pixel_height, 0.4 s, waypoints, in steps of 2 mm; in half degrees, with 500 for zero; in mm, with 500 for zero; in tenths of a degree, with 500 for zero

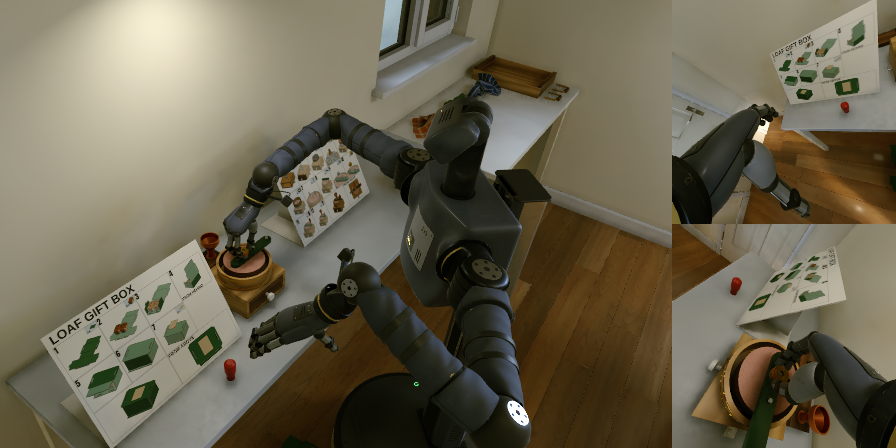R -195 993 1149, 0 100 1, -65 1 -76, 20, tips 16 30 124, 24 63 125, 7 65 125, -10 40 59, -21 40 53. L -24 817 663, 0 100 0, 100 0 -1, 96, tips 15 28 114, 21 -121 114, 4 -122 115, -13 -122 112, -29 -118 91. Base. Camera 1954, 4 61 79, 100 -7 0

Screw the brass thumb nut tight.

R243248481499548501485t503528489i497487495m499487494r500501498l500501499 L294347569t500500500i500500500m500500500r500500500l500500501 B500500500
